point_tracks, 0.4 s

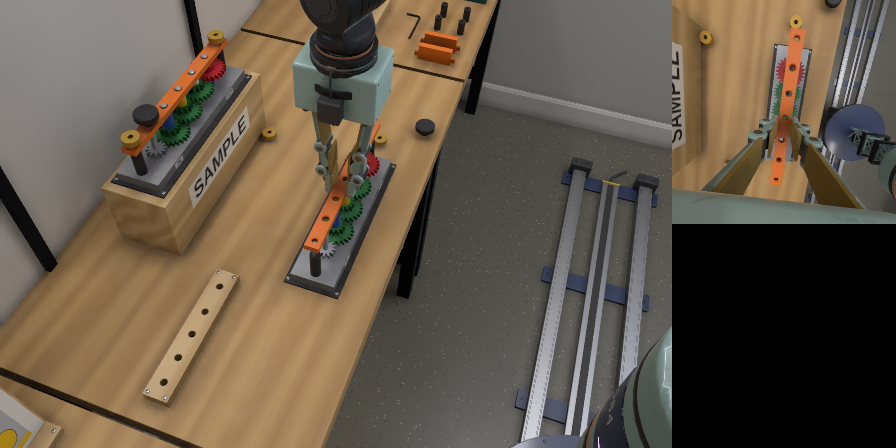R 10 -73 1026, 0 62 78, 94 28 -22, 24. Camera 878, 0 -62 -78
0: (341.9, 122.1, 0.932)
1: (328.6, 174.2, 1.030)
2: (353.9, 181.2, 1.021)

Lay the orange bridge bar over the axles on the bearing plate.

0: (341.1, 130.5, 0.945)
1: (334.7, 182.9, 1.041)
2: (346.3, 186.2, 1.036)
